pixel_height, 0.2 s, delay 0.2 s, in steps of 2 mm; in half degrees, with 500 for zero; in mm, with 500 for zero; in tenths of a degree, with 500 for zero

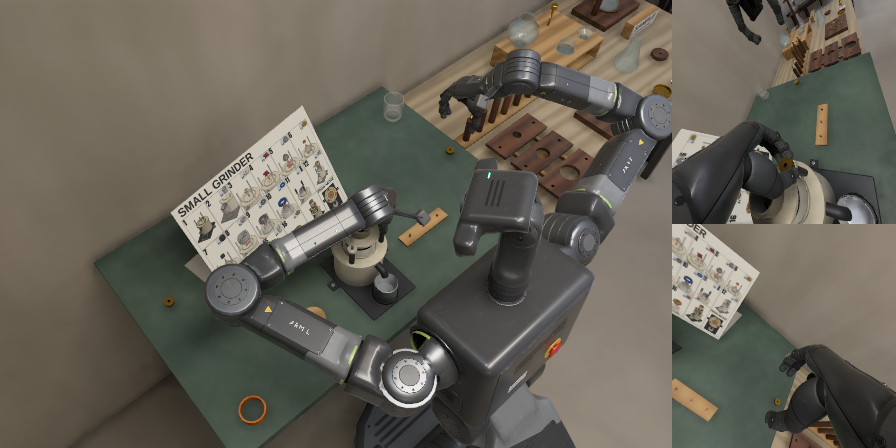R 277 986 984, 0 100 0, -71 0 70, 60, tips 15 9 125, 24 84 126, 6 84 126, -10 40 66, -21 39 60. L 98 1096 768, 0 100 0, -25 0 -97, 13, tips 21 -33 124, 24 -61 125, 5 -62 125, -10 -43 56, -22 -42 51. Base. Camera 2078, -1 82 57, 100 1 0

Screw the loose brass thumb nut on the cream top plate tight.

R458119546500500500501t500500500i500500500m500500500r500500499l500500500 L382222491500538500487t487475489i497512496m500513494r500500500l500500500 B500500500
